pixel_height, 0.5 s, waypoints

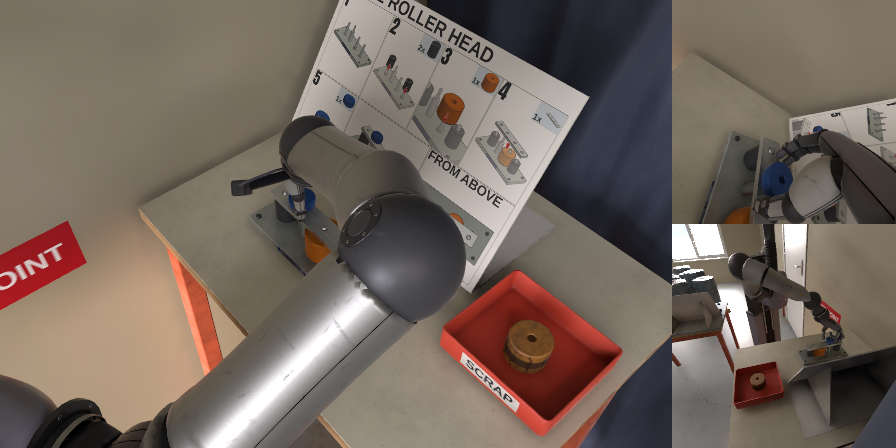R -53 663 639, 1 100 -1, -14 1 99, 46, tips 13 10 105, 20 69 106, 6 69 106, -8 34 55. Base. Camera 747, 0 75 67, 100 0 0

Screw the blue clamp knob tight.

R301197086501374500501t500500500i500500500m500500500r500500500 B500500500
